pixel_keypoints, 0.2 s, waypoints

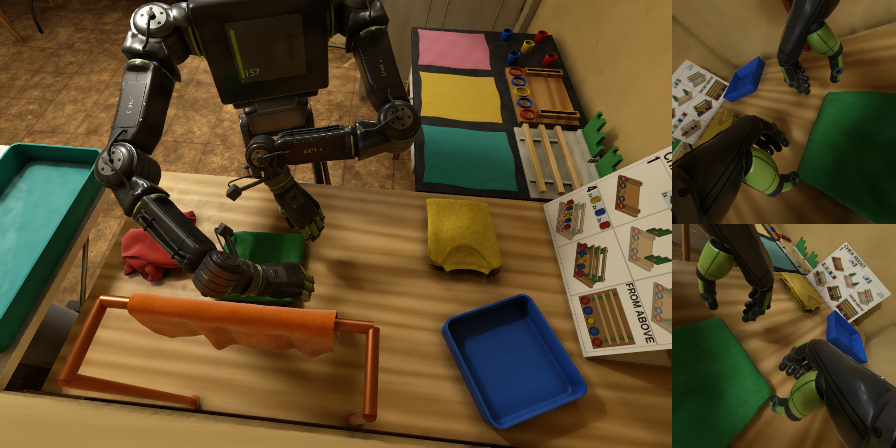R -108 146 765, 0 52 85, 95 -27 17, 39, tips 15 20 124, 21 74 126, 4 74 126, -12 74 122, -27 76 109. L -92 19 844, 0 52 86, -72 -59 36, 39, tips 15 -20 124, 21 -74 125, 4 -74 126, -13 -75 122, -28 -76 110. Base. Camera 812, 0 -52 -86

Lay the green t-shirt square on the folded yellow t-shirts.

R447566522442602520464591518t500500500i500500500m500500500r500500500l500499500 L460476519457506514472524519t500500500i500501500m500500500r500501500l500500500 B500500500
